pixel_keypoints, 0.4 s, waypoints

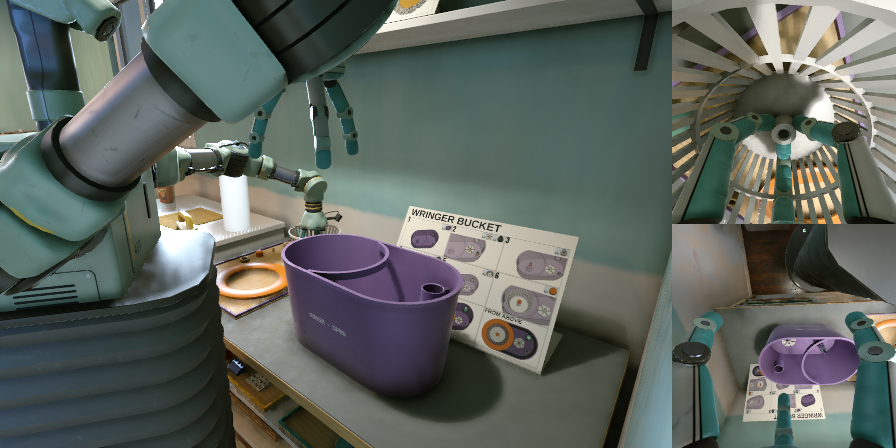R -35 -99 502, 1 96 29, -24 -28 93, 142, tips 0 -82 147, 71 41 147, -71 41 147. L -74 97 1312, 1 95 30, 77 18 -61, 23, tips 0 19 146, 17 -10 146, -16 -10 145. Base. Camera 1332, -1 -96 -29

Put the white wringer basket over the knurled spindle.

R471245499486400499464381499 L478453435483506440477504433t500488494i484509491m514509492 B500500500
